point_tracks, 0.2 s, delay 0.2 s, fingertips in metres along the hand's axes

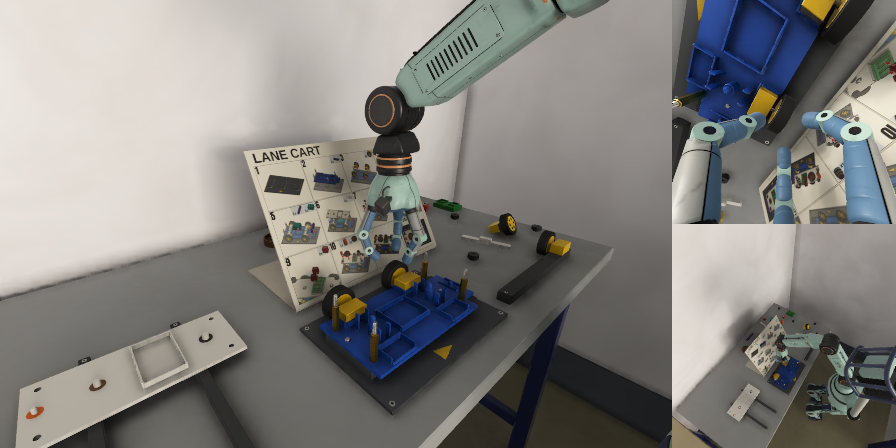R 107 51 619, 5 94 34, -64 -23 73, 48, tips 0 -32 146, 28 16 146, -27 16 146. Base. Camera 360, 0 -93 -37
0: (392.6, 187.9, 0.578)
1: (406.3, 255.8, 0.594)
2: (378.4, 245.2, 0.644)
3 thumb: (0.000, -0.032, 0.146)
4 index: (0.028, 0.016, 0.146)
5 middle: (-0.027, 0.016, 0.146)
base: (0.000, 0.000, 0.000)

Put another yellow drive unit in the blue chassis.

0: (429.6, 166.4, 0.594)
1: (441.2, 233.2, 0.611)
2: (411.6, 224.1, 0.660)
4 index: (0.027, 0.016, 0.146)
